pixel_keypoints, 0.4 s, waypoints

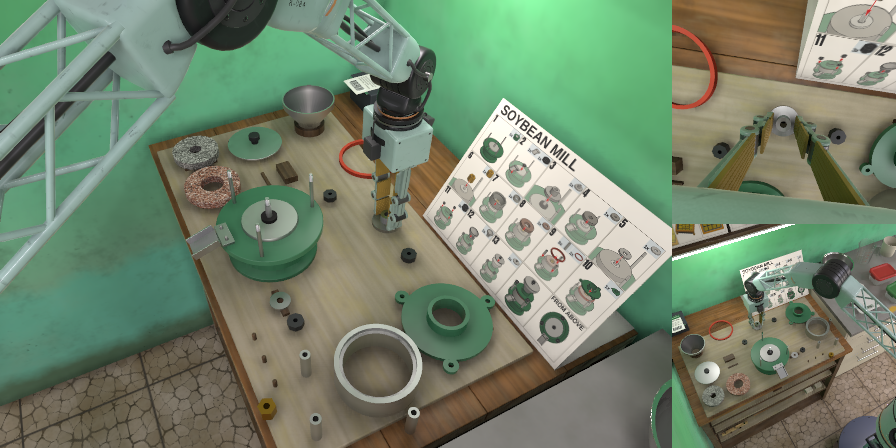R 111 -27 1125, 0 70 72, 45 64 -62, 42. Base. Camera 835, 0 -70 -72

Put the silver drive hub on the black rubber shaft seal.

R555415500547473492555488508
